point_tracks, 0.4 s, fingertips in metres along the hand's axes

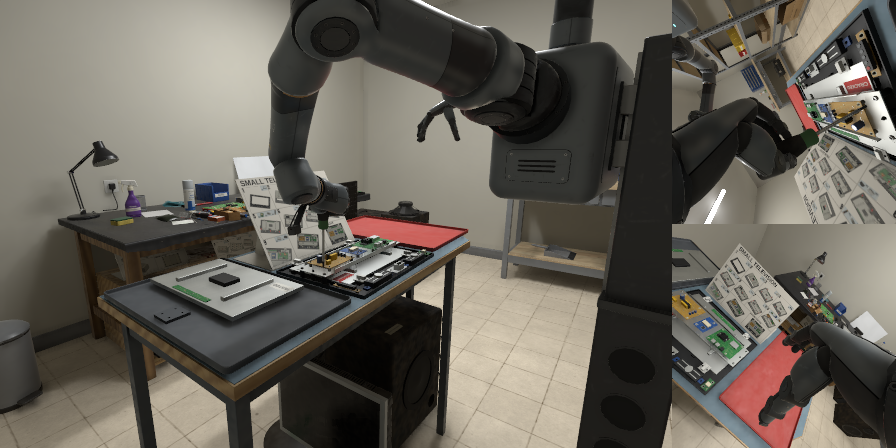R 336 -284 1190, 2 98 22, -89 -9 45, 96, tips 17 -13 122, 29 106 123, 6 107 125, -18 107 121. L -29 -38 910, -27 11 96, -96 -4 -27, 24, tips 17 -27 123, 25 -66 124, 6 -67 124, -14 -62 121. Base. Camera 370, -1 -98 -22
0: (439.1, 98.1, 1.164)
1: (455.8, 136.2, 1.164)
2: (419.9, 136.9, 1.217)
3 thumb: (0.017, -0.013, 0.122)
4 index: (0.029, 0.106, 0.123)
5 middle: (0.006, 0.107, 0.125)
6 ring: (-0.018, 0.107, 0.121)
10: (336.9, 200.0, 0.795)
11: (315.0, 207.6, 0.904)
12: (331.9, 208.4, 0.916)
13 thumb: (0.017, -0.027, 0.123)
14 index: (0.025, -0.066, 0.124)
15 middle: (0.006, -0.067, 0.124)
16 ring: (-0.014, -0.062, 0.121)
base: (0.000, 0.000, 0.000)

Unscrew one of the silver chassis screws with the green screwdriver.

0: (439.1, 98.4, 1.164)
1: (455.8, 136.4, 1.164)
2: (419.9, 137.1, 1.217)
10: (320.8, 202.6, 0.790)
11: (316.4, 209.3, 0.910)
12: (327.8, 210.3, 0.910)
13 thumb: (0.021, -0.061, 0.108)
14 index: (0.023, -0.045, 0.117)
15 middle: (0.006, -0.054, 0.119)
16 ring: (-0.014, -0.058, 0.119)
